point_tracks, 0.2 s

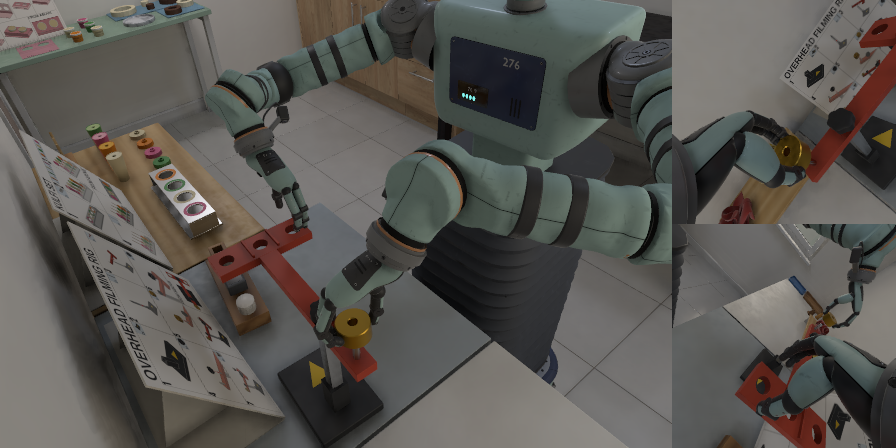R -79 -18 796, 9 76 64, 54 50 -67, 60, tips 13 3 105, 21 76 105, 6 76 105. L 22 122 567, 11 76 64, 90 -35 26, 36, tips 13 -16 104, 20 -65 106, 5 -64 105. Base. Camera 761, -9 -76 -64
0: (275.7, 150.8, 0.719)
1: (277.0, 201.0, 0.823)
2: (299.8, 224.1, 0.769)
3: (0.013, 0.003, 0.105)
4: (0.021, 0.076, 0.105)
5: (0.006, 0.076, 0.105)
10: (343.8, 252.8, 0.491)
11: (374.4, 315.6, 0.575)
12: (332.5, 334.7, 0.560)
13: (0.013, -0.016, 0.104)
14: (0.020, -0.065, 0.106)
15: (0.005, -0.064, 0.105)
base: (0.000, 0.000, 0.000)

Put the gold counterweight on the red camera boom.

0: (276.1, 150.5, 0.719)
1: (277.3, 200.8, 0.823)
2: (300.1, 223.8, 0.769)
10: (345.6, 260.3, 0.497)
11: (370.0, 324.1, 0.579)
12: (339.5, 338.2, 0.568)
13: (0.014, -0.032, 0.101)
14: (0.019, -0.057, 0.104)
15: (0.005, -0.057, 0.103)
